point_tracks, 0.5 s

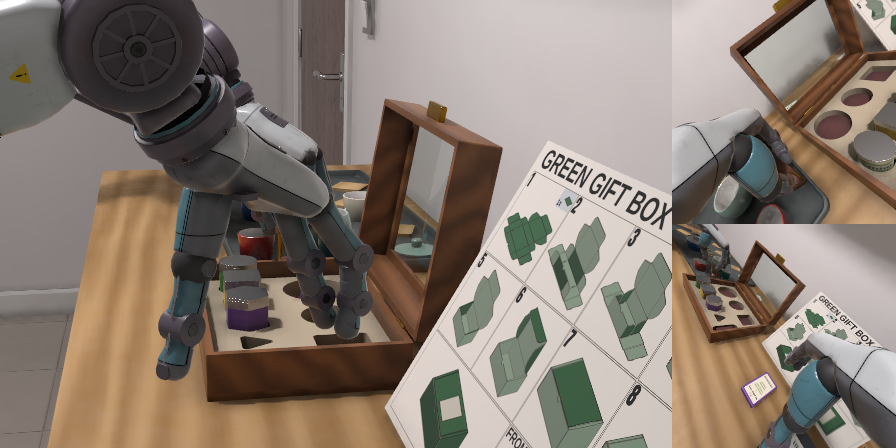R -56 78 715, -2 97 25, 74 -16 65, 119, tips 21 -14 152, 30 130 154, 6 130 155. L -70 -1 1351, 1 97 25, -99 -2 13, 18, tips 22 -37 153, 30 -73 154, 5 -79 154. Base. Camera 423, 1 -97 -26
0: (257.3, 167.7, 0.685)
1: (176.7, 354.0, 0.670)
2: (329.9, 309.8, 0.760)
3: (0.021, -0.014, 0.152)
4: (0.030, 0.130, 0.154)
5: (0.006, 0.130, 0.155)
10: (281.6, 135.6, 1.321)
11: (270.3, 222.2, 1.354)
12: (298.0, 222.8, 1.349)
13: (0.022, -0.037, 0.153)
14: (0.030, -0.073, 0.154)
15: (0.005, -0.079, 0.154)
base: (0.000, 0.000, 0.000)

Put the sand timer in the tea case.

3: (0.021, -0.013, 0.152)
10: (281.9, 93.8, 1.305)
11: (275.8, 182.6, 1.337)
12: (293.0, 182.8, 1.334)
13: (0.022, -0.043, 0.152)
14: (0.030, -0.069, 0.153)
15: (0.006, -0.076, 0.154)
